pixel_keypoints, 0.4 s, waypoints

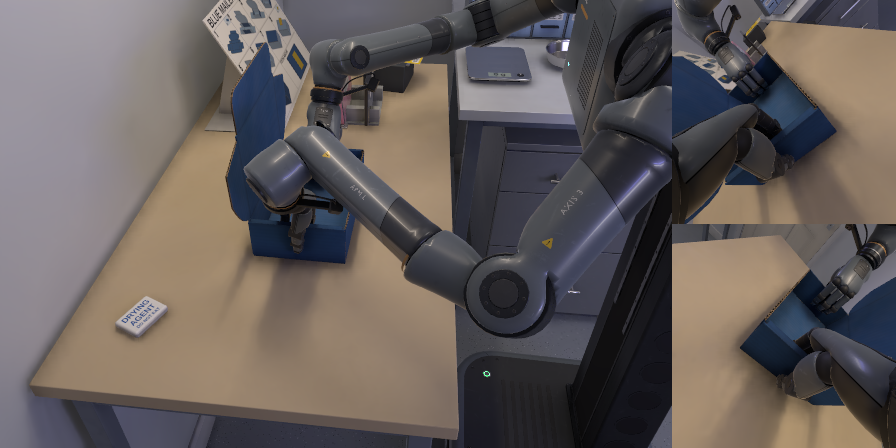R -19 -113 1218, -5 71 71, -16 69 -70, 6, tips 16 44 121, 25 66 123, 6 67 124, -14 67 121. L -63 31 1013, -6 81 58, -16 57 -81, 5, tips 17 -37 122, 25 -59 123, 6 -59 123, -14 -60 120. Base. Camera 699, -3 -78 -63

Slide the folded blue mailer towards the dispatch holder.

R493348501491412504489426499t500496500i500505501m500505500r500505500 L465440502461536499465520504t500503500i500495500m500496500r500495500
